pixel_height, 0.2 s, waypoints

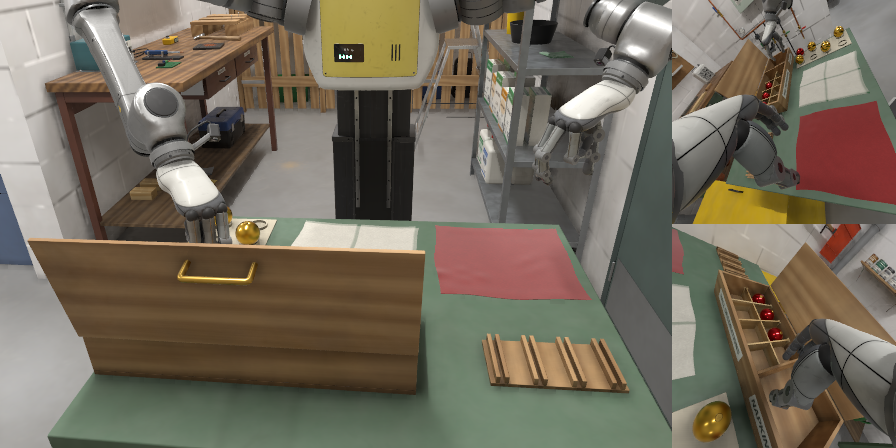R -204 417 700, 1 100 -6, 58 -6 -82, 35, tips 13 15 134, 16 86 135, 7 47 80, -11 43 71. L 369 337 805, -1 100 0, 93 1 36, 68, tips 12 -9 134, 26 -93 136, 7 -93 135, -11 -44 71. Base. Camera 539, -1 47 88, 100 3 0

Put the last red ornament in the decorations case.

R195245118503499500503t500498500i500502500m500500500r500500499 L565169201500500500501t500500500i500500500m500500500r500500500 B500500500
